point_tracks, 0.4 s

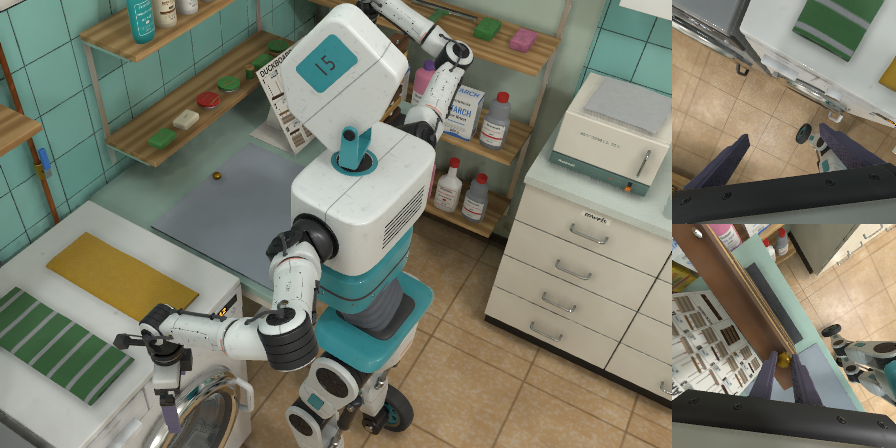R 74 -450 2033, -5 71 70, 30 68 -67, 25. L -338 370 1459, -5 71 70, -9 -70 71, 128. Base. Camera 2254, 5 -71 -71
0: (363.1, 34.5, 1.949)
1: (357.5, 67.0, 2.048)
2: (362.4, 75.2, 2.018)
10: (169.0, 365.3, 1.374)
11: (178.5, 367.6, 1.511)
12: (173.4, 429.1, 1.406)
base: (0.000, 0.000, 0.000)

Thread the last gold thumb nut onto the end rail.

0: (362.7, 34.4, 1.949)
1: (356.4, 65.5, 2.054)
2: (362.9, 76.5, 2.013)
10: (169.0, 365.4, 1.375)
11: (178.5, 367.6, 1.511)
12: (173.4, 429.1, 1.407)
